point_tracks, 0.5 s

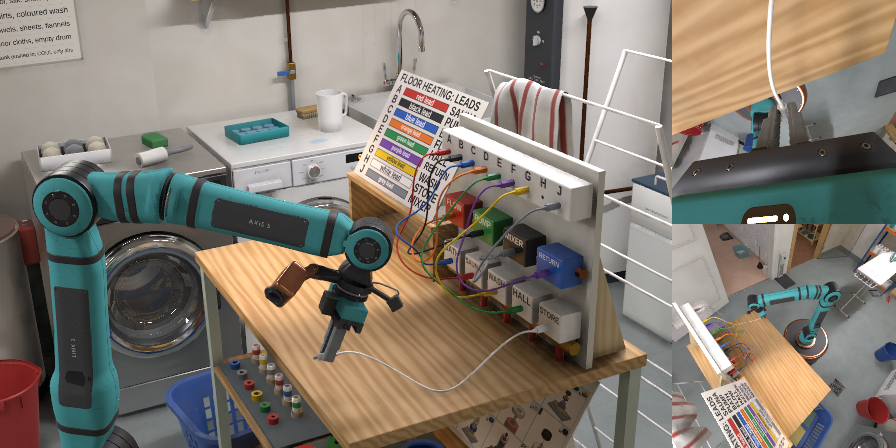R -14 237 1707, -33 90 27, 22 35 -91, 13. Camera 932, -4 -93 -37
0: (349.0, 294.0, 1.674)
1: (325.3, 347.1, 1.721)
2: (329.1, 355.6, 1.692)

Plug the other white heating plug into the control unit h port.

0: (364.7, 248.1, 1.679)
1: (344.7, 309.6, 1.696)
2: (352.7, 312.9, 1.683)
